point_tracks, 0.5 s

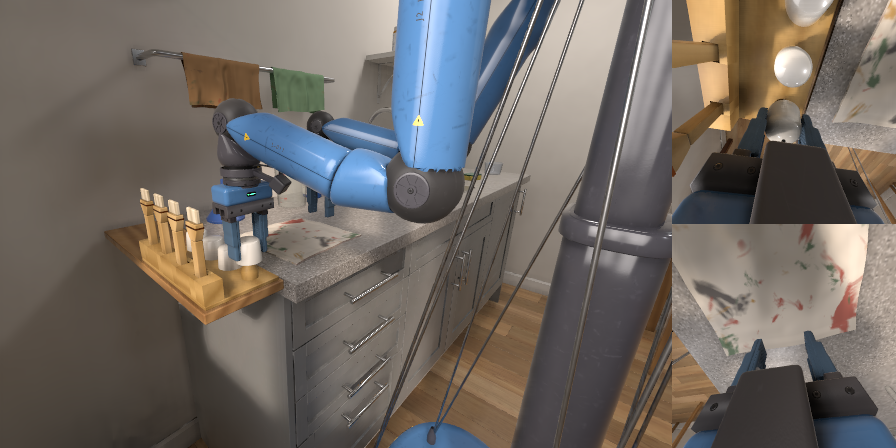R -42 -39 878, -2 96 29, -73 -21 65, 56. L -164 46 586, -1 95 31, 66 -23 71, 46. Base. Camera 1199, 1 -95 -31
0: (320.1, 165.8, 0.843)
1: (329.8, 211.6, 0.854)
2: (310.7, 206.7, 0.903)
10: (241.5, 183.9, 0.549)
11: (261.7, 242.7, 0.610)
12: (231.2, 252.7, 0.563)
base: (0.000, 0.000, 0.000)

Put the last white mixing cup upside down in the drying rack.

0: (319.8, 166.0, 0.842)
1: (330.4, 211.9, 0.854)
2: (310.2, 206.7, 0.904)
10: (241.4, 184.3, 0.548)
11: (260.2, 243.5, 0.607)
12: (231.8, 252.8, 0.564)
